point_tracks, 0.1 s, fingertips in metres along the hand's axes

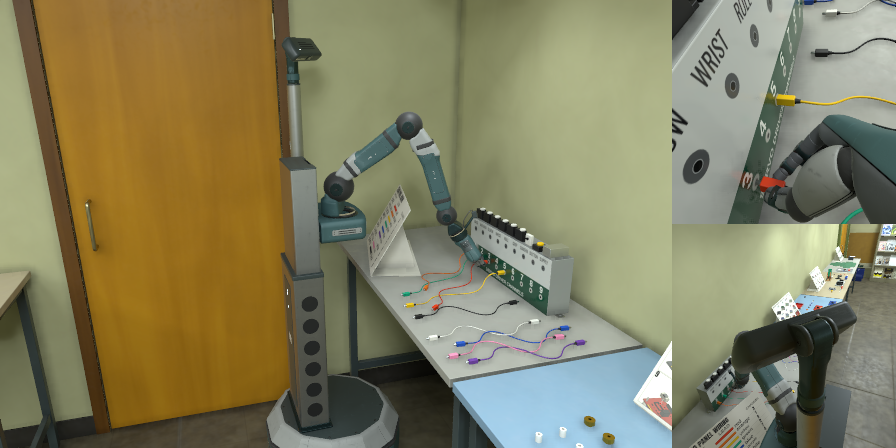R 555 141 2034, 58 45 67, 14 76 -64, 0, tips 15 36 124, 16 57 124, 7 45 62. Base. Camera 812, -3 -95 -30
0: (468.5, 246.9, 1.953)
1: (480.9, 258.2, 2.040)
2: (482.6, 262.5, 2.028)
3 thumb: (0.015, 0.036, 0.124)
4 index: (0.016, 0.057, 0.124)
5 middle: (0.007, 0.045, 0.062)
base: (0.000, 0.000, 0.000)

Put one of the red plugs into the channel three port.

0: (470.2, 246.3, 1.957)
1: (482.5, 257.5, 2.044)
2: (484.2, 261.7, 2.032)
3 thumb: (0.020, 0.060, 0.114)
4 index: (0.021, 0.034, 0.113)
